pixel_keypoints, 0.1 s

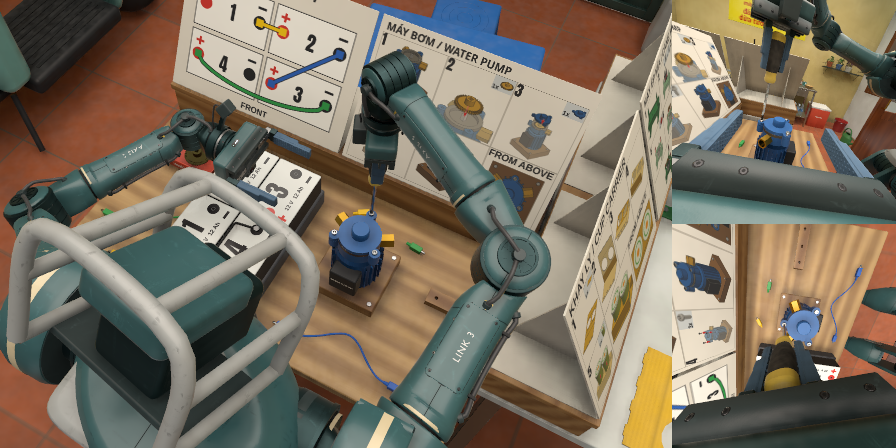R 70 -93 1059, -1 52 85, -10 85 -52, 29. L -85 -87 1130, 88 42 -22, -47 74 -48, 110. Base. Camera 1163, 3 -52 -85

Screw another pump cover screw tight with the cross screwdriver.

R546349506541412499540426513 L394386500
